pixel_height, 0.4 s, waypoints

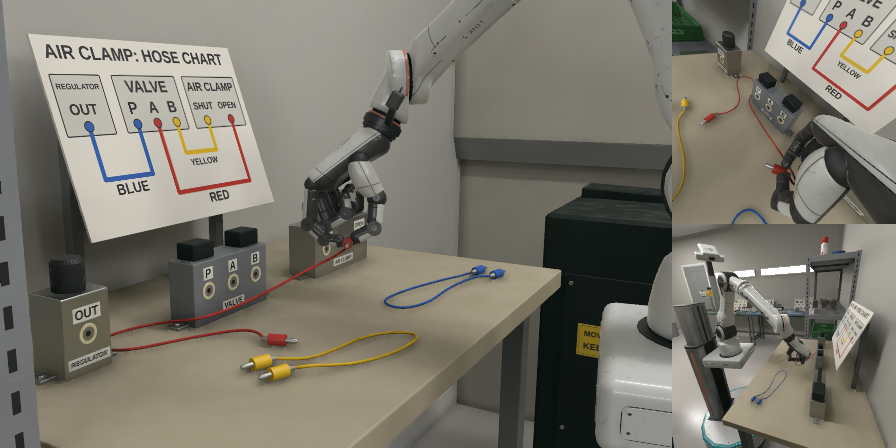R 19 251 1116, 15 97 -22, -97 18 16, 0, tips 25 50 155, 26 79 156, 9 64 89, -15 61 79, -31 60 72. Base. Camera 338, 0 19 98, 100 0 0

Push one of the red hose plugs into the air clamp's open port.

R364242082501551499500t502517492i504483490m500500500r500500500l501500500 B500500500
